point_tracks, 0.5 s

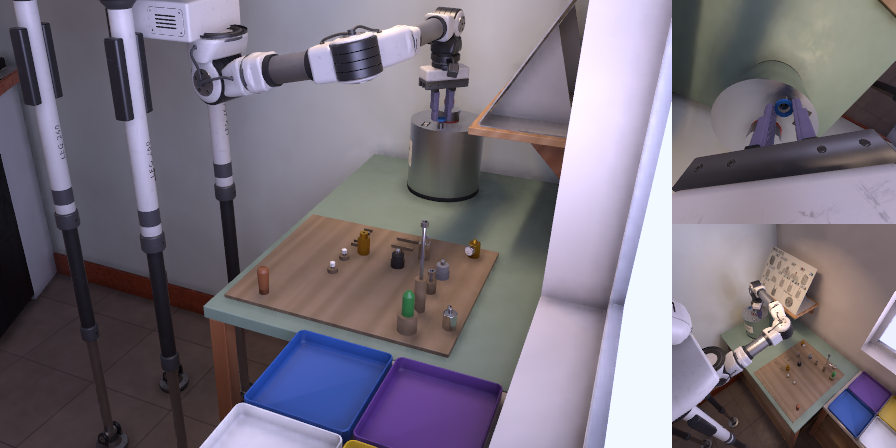R 260 -269 1663, 0 89 46, -96 13 -26, 24. Base. Camera 741, 0 -89 -46
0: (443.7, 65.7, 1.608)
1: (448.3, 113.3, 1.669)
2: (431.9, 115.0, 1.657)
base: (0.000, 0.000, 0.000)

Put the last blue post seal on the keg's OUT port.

0: (443.7, 70.1, 1.612)
1: (446.0, 117.6, 1.671)
2: (434.3, 118.9, 1.663)
